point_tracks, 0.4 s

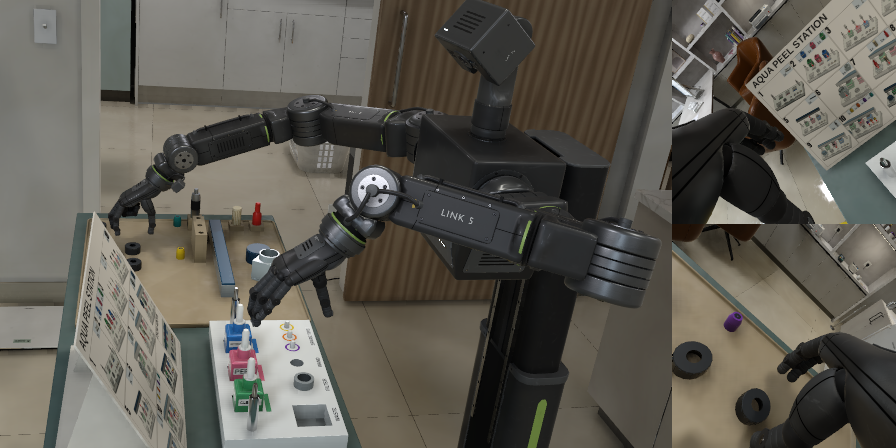R -447 12 1833, -11 92 39, -97 -1 -24, 58, tips 13 4 105, 20 74 106, 6 74 105, -8 33 55, -18 33 50. L -59 117 1107, -11 91 39, 97 0 25, 81, tips 13 10 103, 18 -89 104, 3 -90 105, -11 -90 102, -24 -88 86. Base. Camera 836, 11 -91 -39
0: (133.6, 177.7, 1.787)
1: (151.0, 228.7, 1.843)
2: (114.8, 228.4, 1.824)
3: (0.013, 0.004, 0.105)
4: (0.020, 0.074, 0.106)
5: (0.006, 0.074, 0.105)
6: (-0.008, 0.033, 0.055)
7: (-0.018, 0.033, 0.050)
10: (298.9, 228.4, 1.059)
11: (327.3, 309.5, 1.119)
12: (253.4, 311.2, 1.094)
13: (0.013, 0.010, 0.103)
14: (0.018, -0.089, 0.104)
15: (0.003, -0.090, 0.105)
16: (-0.011, -0.090, 0.102)
17: (-0.024, -0.088, 0.086)
base: (0.000, 0.000, 0.000)

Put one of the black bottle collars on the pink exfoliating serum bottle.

0: (133.4, 179.7, 1.787)
1: (150.6, 230.6, 1.844)
2: (114.4, 230.2, 1.825)
3: (0.013, 0.003, 0.104)
4: (0.020, 0.074, 0.105)
5: (0.006, 0.075, 0.105)
6: (-0.008, 0.034, 0.055)
10: (299.0, 229.0, 1.059)
11: (327.5, 310.0, 1.119)
12: (253.5, 311.7, 1.094)
